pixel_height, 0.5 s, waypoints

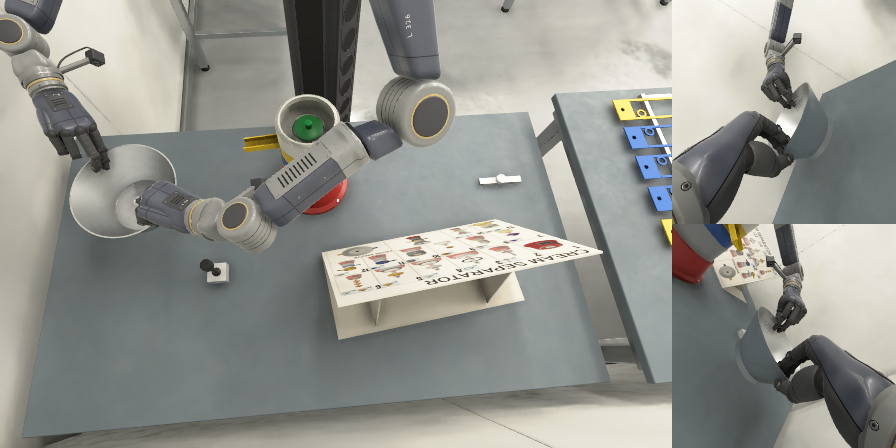R -451 627 339, 4 81 -58, 70 -44 -56, 0, tips 16 39 124, 24 53 126, 8 52 125, -10 42 56, -22 42 51. L -311 626 229, -57 82 -9, 70 43 -56, 0, tips 16 -41 124, 24 -55 125, 7 -54 125, -10 -41 57, -22 -41 52. Base. Camera 791, 2 94 33, 100 -2 0

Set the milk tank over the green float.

R087119273500491500500t502522491i496487495m498491495r499501499l500500500 L167174274500491500500t502478490i497511495m499511495r500498499l500499499 B500500500
